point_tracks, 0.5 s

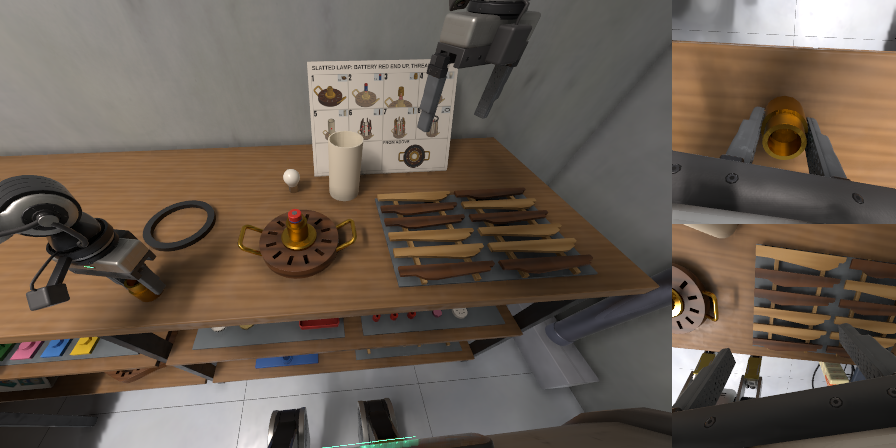R 191 -174 363, 0 67 74, 91 -30 27, 110. L -365 117 433, 0 67 74, -99 -8 7, 42. Base. Head -5 48. Camera 425, 0 -67 -74
0: (493.5, 12.2, 0.274)
1: (421.9, 121.6, 0.345)
2: (484.4, 107.6, 0.381)
10: (94.2, 247.3, 0.344)
11: (128.7, 282.9, 0.435)
12: (158.8, 286.1, 0.431)
base: (0.000, 0.000, 0.000)
head: (-0.088, 0.836)

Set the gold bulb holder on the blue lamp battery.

0: (493.5, 12.3, 0.274)
1: (421.8, 121.7, 0.345)
2: (484.4, 107.6, 0.381)
10: (77.1, 229.8, 0.318)
11: (119.9, 272.3, 0.408)
12: (147.2, 274.3, 0.405)
